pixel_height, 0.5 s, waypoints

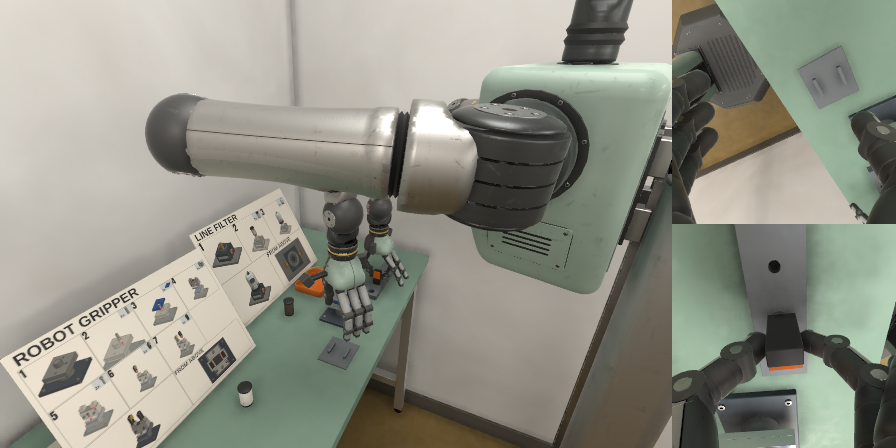R 135 657 1008, 2 100 -1, 90 -3 -43, 19, tips 0 -19 144, 23 88 141, 0 17 146, -23 85 142. L 13 510 628, 0 100 0, -49 0 87, 99, tips 0 59 145, 23 -58 147, 0 -58 147, -23 -58 147. Base. Camera 714, 0 43 90, 100 0 0

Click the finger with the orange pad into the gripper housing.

R377257115500500500485t500509497i500501499m500488496r500493504 L341312204500500500501t500500500i500500500m500500500r500500500 B500500500
